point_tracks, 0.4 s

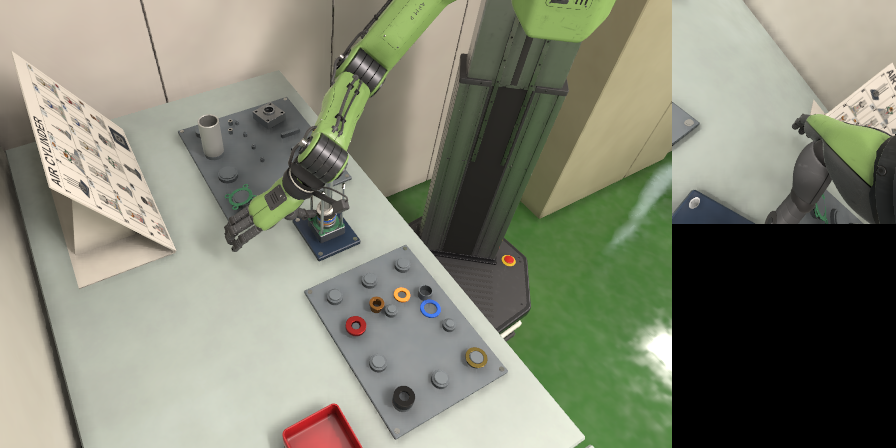R -124 16 1067, -8 39 92, -90 38 -24, 96, tips 15 -36 107, 21 130 107, 4 130 108, -12 131 104. Base. Camera 881, 3 -64 -77
0: (270.9, 205.3, 0.957)
1: (299.5, 219.8, 1.081)
2: (245.7, 242.0, 1.053)
3: (0.015, -0.036, 0.107)
4: (0.021, 0.130, 0.107)
5: (0.004, 0.130, 0.108)
6: (-0.012, 0.131, 0.104)
base: (0.000, 0.000, 0.000)

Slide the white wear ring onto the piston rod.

0: (273.3, 204.6, 0.961)
1: (301.5, 219.2, 1.084)
2: (248.0, 241.3, 1.057)
3: (0.015, -0.036, 0.106)
4: (0.021, 0.130, 0.106)
5: (0.004, 0.130, 0.109)
